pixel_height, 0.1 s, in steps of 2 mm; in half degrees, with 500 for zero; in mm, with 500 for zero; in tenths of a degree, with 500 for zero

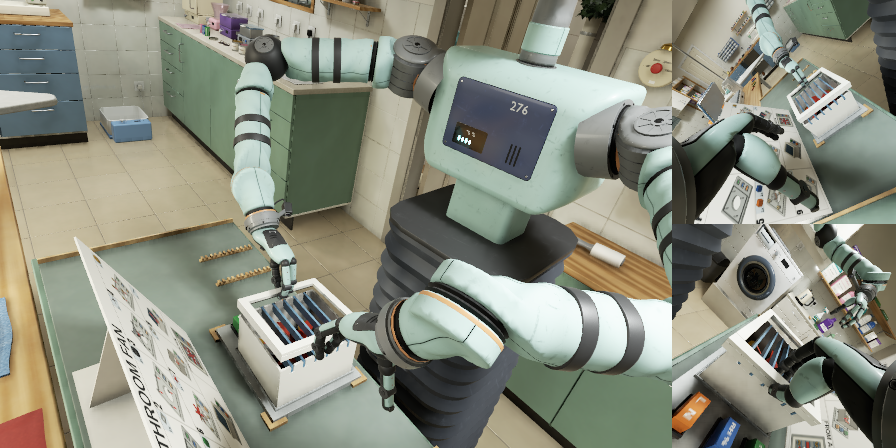R -29 528 636, 8 97 -23, 55 -24 -80, 9, tips 12 28 104, 17 50 105, 4 51 104. L 79 407 353, 0 100 1, 72 0 -70, 81, tips 13 10 103, 18 -89 104, 3 -90 105. Base. Camera 1512, 7 51 86, 99 -14 0

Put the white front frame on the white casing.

R280291490498501499491t503517494i499488495m500494497 L354373553 B500500500
